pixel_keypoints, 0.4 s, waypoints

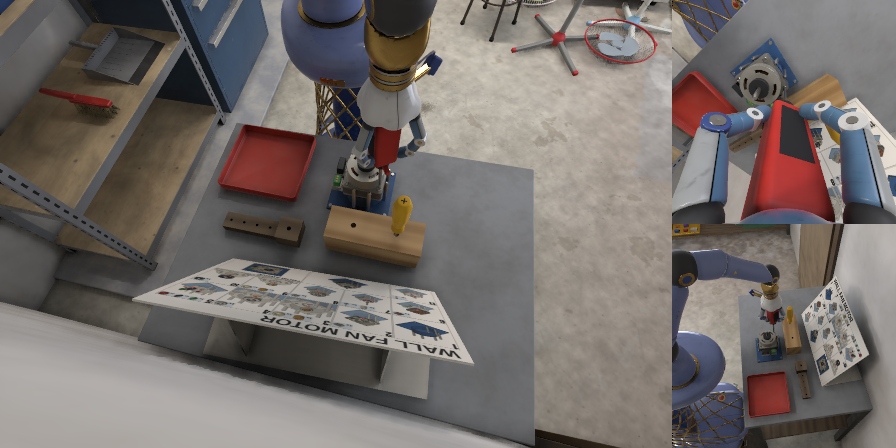R 80 -129 585, 5 43 90, 21 88 -43, 40, tips 0 -24 145, 25 14 144, -26 16 145. Base. Camera 688, -5 -43 -90

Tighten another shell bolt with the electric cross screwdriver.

R551301493541369488551398500t501519490i456492472m538477473 B500500500
